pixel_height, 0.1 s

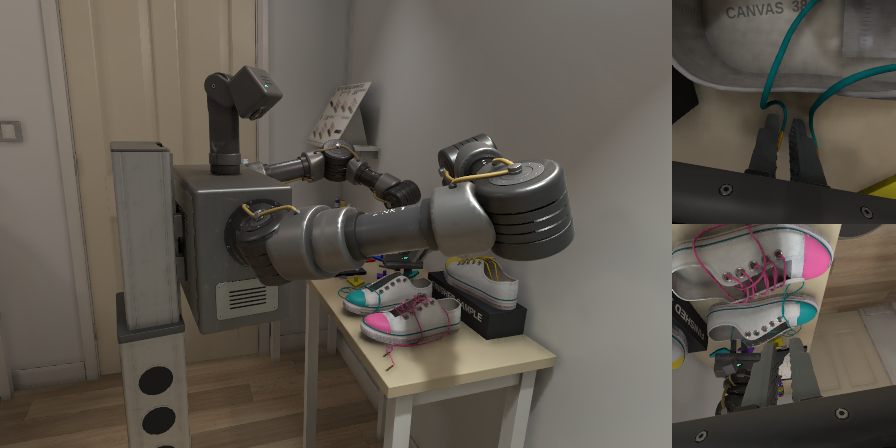R 192 292 894, -28 81 52, -88 0 -47, 12. L 211 495 1180, 0 100 0, -100 0 -4, 12. Base. Camera 507, 1 25 97, 100 -4 0

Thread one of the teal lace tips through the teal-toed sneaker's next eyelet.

R417254215 L400289010499500500488 B500500500
